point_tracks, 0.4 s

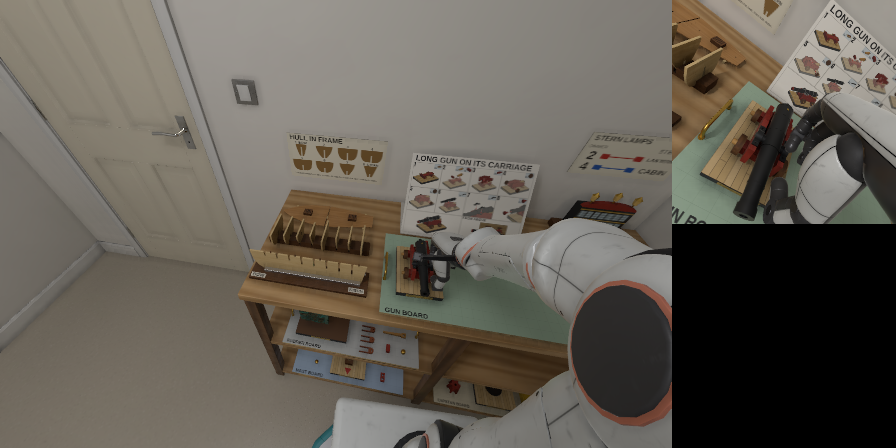R 282 142 791, -1 70 71, 18 -70 69, 24, tips 23 34 155, 24 98 156, 9 62 105, -14 57 93, -31 55 84. Base. Camera 1538, 0 -72 -69
0: (444.1, 245.0, 0.706)
1: (432.3, 277.9, 0.776)
2: (431.3, 265.6, 0.806)
3: (0.023, 0.034, 0.155)
4: (0.024, 0.098, 0.156)
5: (0.009, 0.062, 0.105)
6: (-0.014, 0.057, 0.093)
7: (-0.031, 0.055, 0.084)
base: (0.000, 0.000, 0.000)

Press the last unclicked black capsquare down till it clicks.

0: (445.1, 246.3, 0.708)
1: (433.3, 279.7, 0.776)
2: (432.2, 266.8, 0.809)
4: (0.023, 0.102, 0.158)
5: (0.009, 0.061, 0.105)
6: (-0.014, 0.057, 0.094)
7: (-0.030, 0.056, 0.083)
